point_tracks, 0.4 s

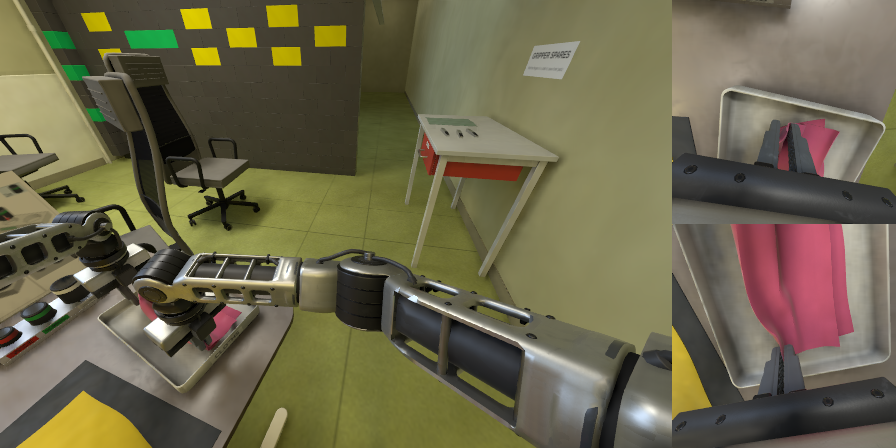R -269 236 463, -11 78 62, 46 -51 72, 3. L -470 174 550, -1 80 60, 46 -52 71, 12. Base. Camera 497, 0 -82 -58
0: (184.3, 307.6, 0.389)
1: (196.6, 345.4, 0.455)
2: (206.9, 335.1, 0.472)
10: (110.2, 260.1, 0.479)
11: (145.8, 290.6, 0.562)
12: (131.5, 300.6, 0.539)
base: (0.000, 0.000, 0.000)

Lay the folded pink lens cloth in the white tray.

0: (171.2, 324.6, 0.374)
1: (181.8, 364.6, 0.434)
2: (200.0, 346.2, 0.462)
10: (97.6, 271.7, 0.466)
11: (137.3, 301.0, 0.549)
12: (118.7, 314.0, 0.521)
